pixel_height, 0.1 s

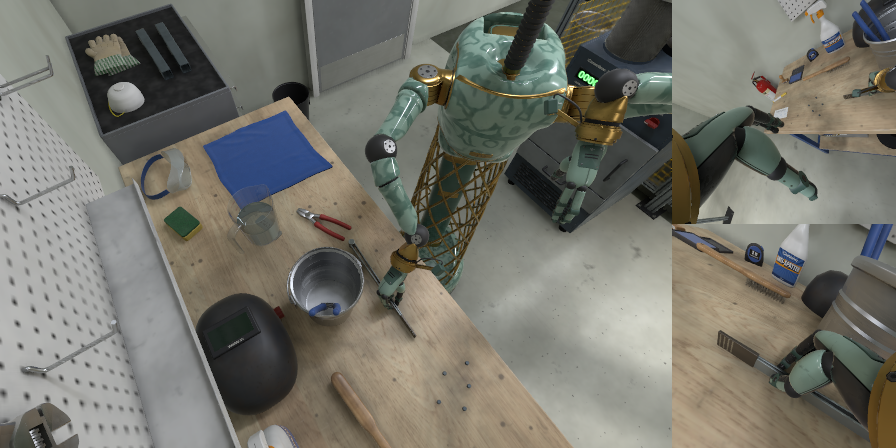R 122 889 291, 18 94 -30, -86 0 -51, 0, tips 13 30 103, 14 46 104, 6 38 53. L 406 568 394, 0 100 0, 24 0 97, 81, tips 13 10 103, 18 -89 104, 3 -89 105. Camera 906, -2 86 51, 100 3 0

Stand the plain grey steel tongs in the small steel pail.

R393303018t501513495i502488495m500500500 L556196339500500500500
